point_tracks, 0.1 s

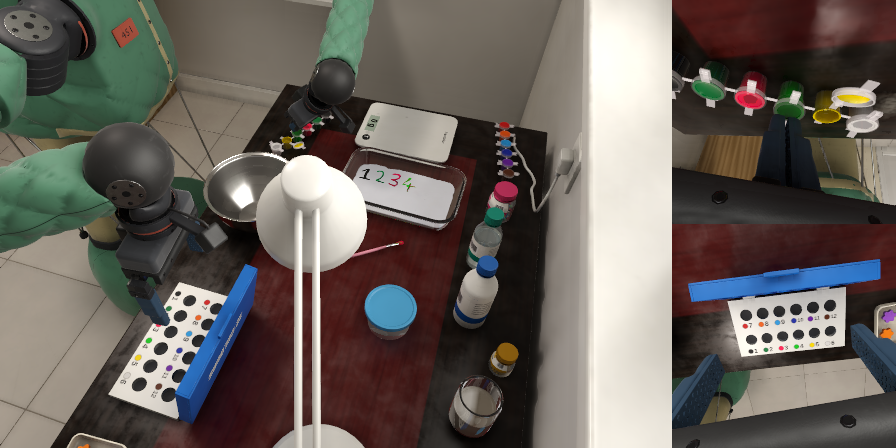R -212 73 686, 1 64 77, -21 75 -63, 110. L -93 -231 1190, -42 24 88, -67 57 -48, 1. Camera 804, -1 -64 -76
0: (153.0, 219.8, 0.595)
1: (196.3, 240.3, 0.727)
2: (157.1, 319.4, 0.646)
10: (315.0, 101.1, 1.085)
11: (291.9, 126.2, 1.185)
12: (298.4, 121.9, 1.195)

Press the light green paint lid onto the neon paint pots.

0: (153.3, 219.9, 0.595)
1: (196.4, 240.4, 0.727)
2: (157.3, 319.6, 0.646)
10: (315.0, 103.9, 1.090)
11: (291.3, 129.1, 1.189)
12: (299.1, 123.9, 1.201)
